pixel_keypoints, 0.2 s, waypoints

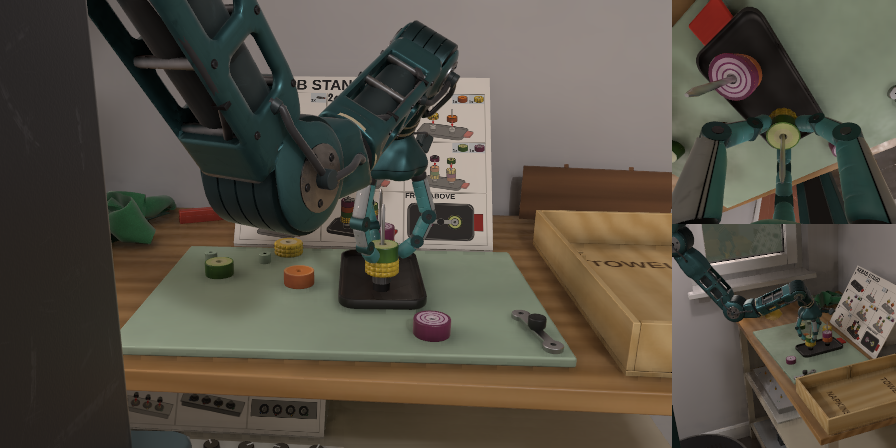R 61 28 801, -1 96 29, 40 27 -88, 34, tips 0 -26 152, 21 12 152, -22 13 152. Camera 331, 0 -96 -28

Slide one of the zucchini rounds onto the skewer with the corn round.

R549394501538525497555541505t500501499i499499500m502498499
